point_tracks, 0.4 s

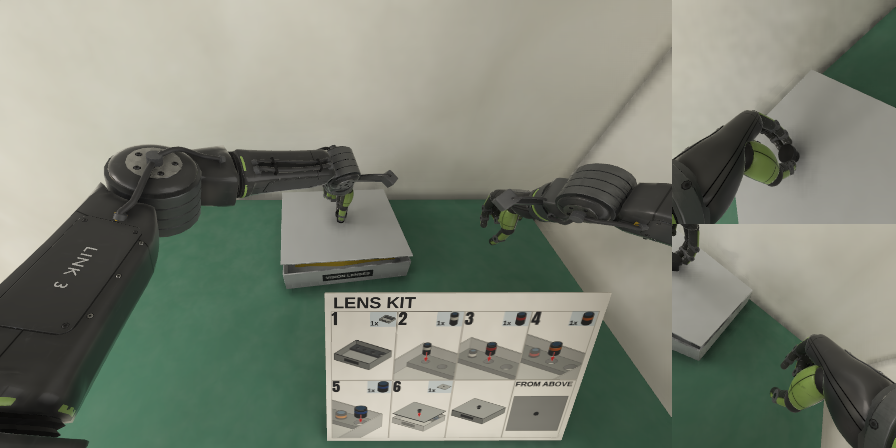R 332 15 577, 0 68 73, -3 -73 68, 19, tips 15 23 124, 15 71 125, 6 44 74, -10 40 66, -21 40 59. L 16 -32 712, -6 74 67, -6 67 -74, 23, tips 15 -28 124, 24 -65 126, 6 -66 125, -10 -43 56, -22 -42 51. Base. Camera 620, 0 -68 -73
0: (516.3, 186.7, 0.489)
1: (492.3, 236.8, 0.563)
2: (484.7, 223.2, 0.590)
3: (0.015, 0.023, 0.124)
4: (0.015, 0.071, 0.125)
5: (0.006, 0.044, 0.074)
6: (-0.010, 0.040, 0.066)
7: (-0.021, 0.040, 0.059)
10: (344.9, 172.4, 0.631)
11: (340.6, 216.4, 0.696)
12: (341.2, 206.2, 0.728)
13: (0.015, -0.028, 0.124)
14: (0.024, -0.065, 0.126)
15: (0.006, -0.066, 0.125)
16: (-0.010, -0.043, 0.056)
17: (-0.022, -0.042, 0.051)
base: (0.000, 0.000, 0.000)

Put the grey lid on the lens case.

0: (516.5, 186.8, 0.488)
1: (492.4, 236.9, 0.563)
2: (484.9, 223.3, 0.589)
7: (-0.021, 0.040, 0.060)
10: (344.7, 175.9, 0.638)
11: (341.2, 217.0, 0.710)
12: (341.6, 210.1, 0.731)
13: (0.018, -0.058, 0.112)
14: (0.021, -0.049, 0.120)
15: (0.006, -0.051, 0.119)
16: (-0.010, -0.042, 0.056)
